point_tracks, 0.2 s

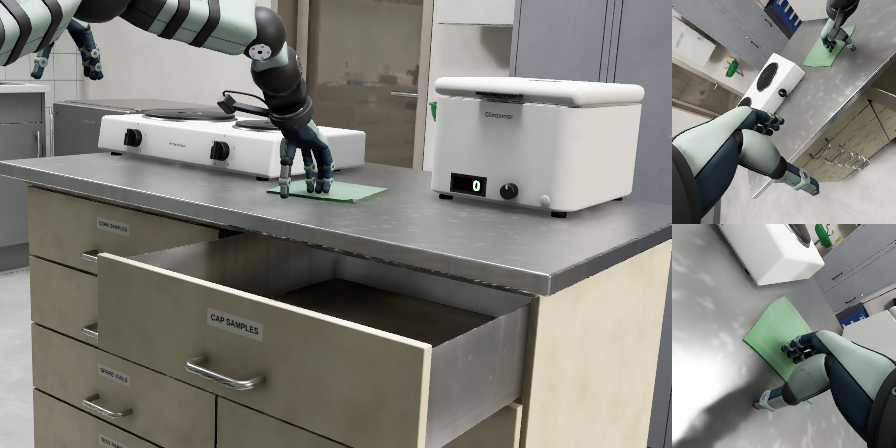R -55 -54 1296, -5 98 17, 48 -12 87, 70, tips 13 -2 105, 17 81 106, 3 81 104, -10 81 102. L -384 -217 1227, -5 98 20, -61 13 -78, 81, tips 13 10 103, 18 -89 104, 3 -89 105, -11 -90 102. Camera 388, 5 -98 -20
0: (302.2, 107.8, 1.276)
1: (282.5, 190.2, 1.257)
2: (313.5, 185.0, 1.335)
3: (0.013, -0.002, 0.105)
4: (0.017, 0.081, 0.106)
5: (0.003, 0.081, 0.104)
6: (-0.010, 0.081, 0.102)
10: (65.7, -15.2, 1.203)
11: (35.9, 71.0, 1.188)
12: (96.1, 71.7, 1.266)
13: (0.013, 0.010, 0.103)
14: (0.018, -0.089, 0.104)
15: (0.003, -0.089, 0.105)
16: (-0.011, -0.090, 0.102)

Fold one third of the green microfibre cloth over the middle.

0: (300.5, 109.9, 1.273)
1: (280.6, 192.4, 1.254)
2: (311.7, 187.3, 1.332)
3: (0.013, -0.001, 0.105)
4: (0.018, 0.081, 0.106)
5: (0.003, 0.080, 0.105)
6: (-0.010, 0.080, 0.102)
10: (66.2, -15.0, 1.203)
11: (36.4, 71.2, 1.188)
12: (96.5, 71.9, 1.266)
